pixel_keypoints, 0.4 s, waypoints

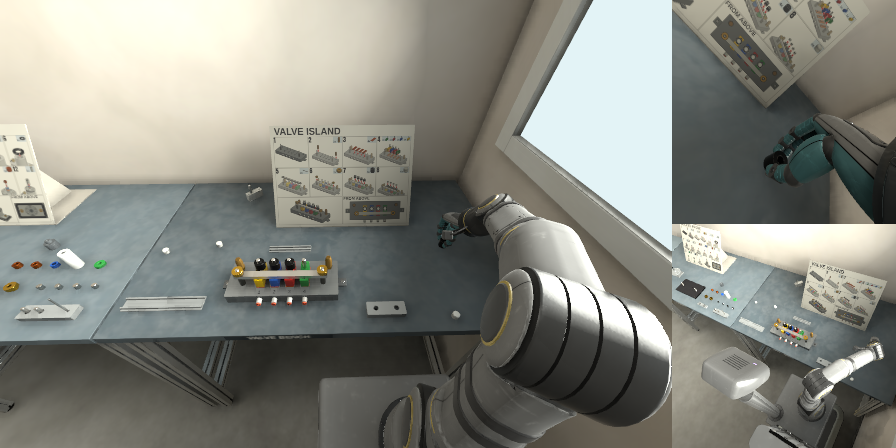R 290 43 660, 0 71 70, -2 -70 71, 16, tips 13 23 105, 18 51 106, 4 53 105. Base. Camera 550, 0 -72 -69

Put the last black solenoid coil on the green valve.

R581459454571518468570509452t501511497i499492497m500496499 B500500500
